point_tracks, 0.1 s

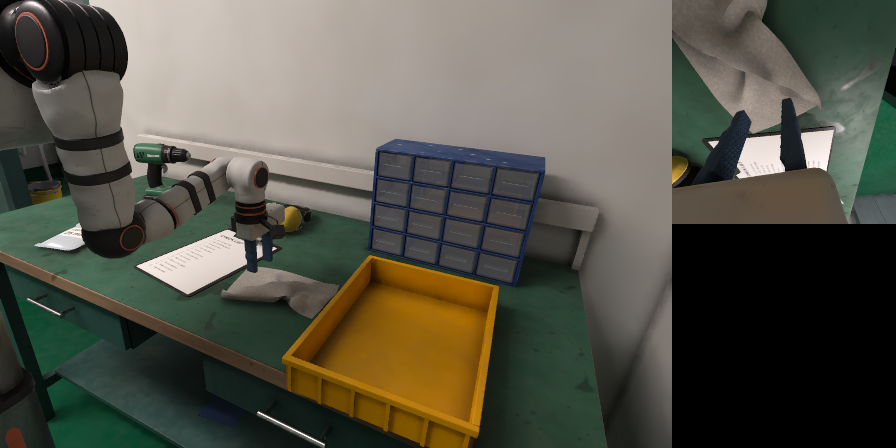R -184 93 864, -4 92 39, -43 34 -84, 48. Camera 1329, 4 -92 -39
0: (250.2, 214.6, 0.817)
1: (261.7, 258.2, 0.892)
2: (243.3, 271.2, 0.836)

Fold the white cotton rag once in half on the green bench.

0: (246.5, 218.7, 0.820)
1: (253.8, 261.0, 0.898)
2: (244.3, 275.9, 0.835)
